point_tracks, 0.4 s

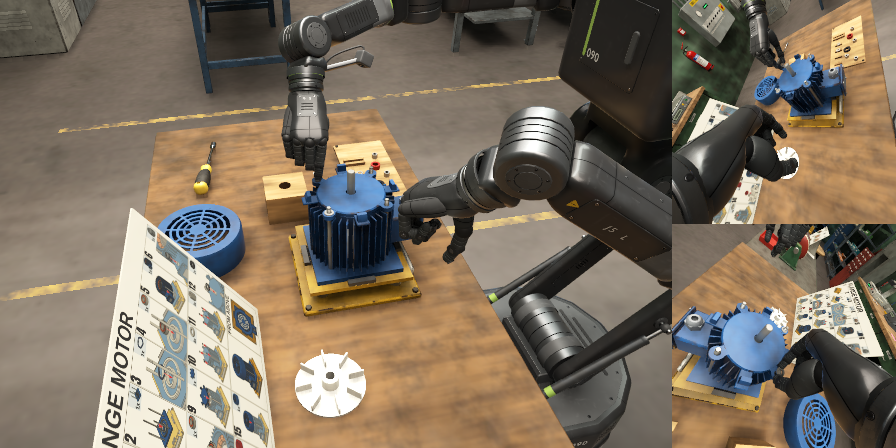R -33 -95 899, 1 77 64, 3 64 -77, 3, tips 15 33 124, 16 59 126, 7 44 66, -10 42 59, -22 40 54. L 132 28 683, 1 77 64, 72 43 -54, 22, tips 15 -21 124, 15 -72 125, 6 -44 74, -10 -40 66, -21 -39 59. Base. Camera 702, -1 -77 -64
0: (314.0, 108.4, 0.822)
1: (316.7, 166.2, 0.908)
2: (316.7, 173.4, 0.890)
3: (0.015, 0.033, 0.124)
4: (0.016, 0.059, 0.126)
5: (0.007, 0.044, 0.066)
6: (-0.010, 0.042, 0.059)
7: (-0.022, 0.040, 0.054)
10: (442.9, 170.0, 0.607)
11: (444.8, 251.0, 0.672)
12: (419.2, 236.9, 0.695)
13: (0.015, -0.021, 0.124)
14: (0.015, -0.072, 0.125)
15: (0.006, -0.044, 0.074)
16: (-0.010, -0.040, 0.066)
17: (-0.021, -0.039, 0.059)
base: (0.000, 0.000, 0.000)

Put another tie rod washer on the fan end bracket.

0: (313.9, 108.4, 0.822)
1: (316.7, 165.8, 0.909)
2: (316.7, 173.7, 0.889)
3: (0.015, 0.032, 0.124)
4: (0.016, 0.061, 0.126)
7: (-0.021, 0.040, 0.054)
10: (442.9, 170.1, 0.607)
11: (444.8, 251.1, 0.672)
12: (419.3, 237.0, 0.694)
14: (0.015, -0.073, 0.125)
15: (0.006, -0.044, 0.075)
